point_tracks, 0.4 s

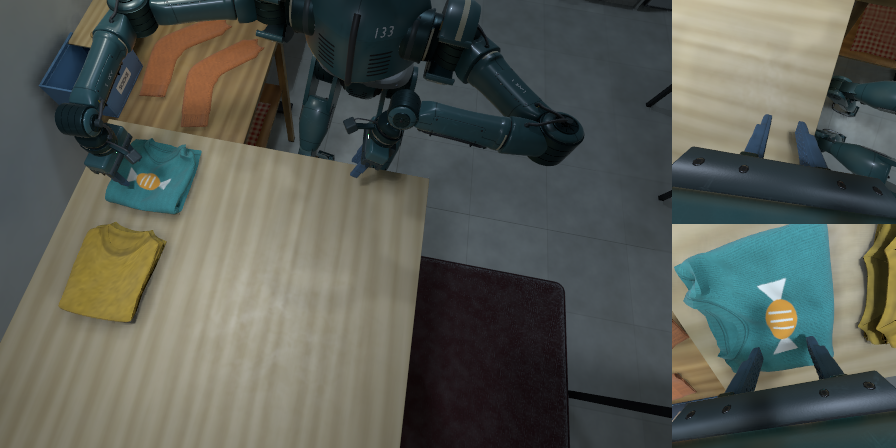R -525 -138 893, -8 32 94, -20 92 -33, 61. L 51 -145 880, -41 41 81, 11 -86 49, 34. Base. Camera 884, 4 -33 -94
0: (102.4, 143.5, 0.780)
1: (134.4, 154.8, 0.907)
2: (121.8, 182.8, 0.880)
10: (380.3, 135.6, 0.782)
11: (356.3, 156.6, 0.893)
12: (354.5, 173.6, 0.866)
base: (0.000, 0.000, 0.000)

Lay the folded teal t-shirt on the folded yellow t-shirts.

0: (105.4, 151.7, 0.751)
1: (131.5, 164.8, 0.874)
2: (121.9, 186.8, 0.854)
10: (380.3, 135.6, 0.782)
11: (356.3, 156.6, 0.893)
12: (354.5, 173.7, 0.866)
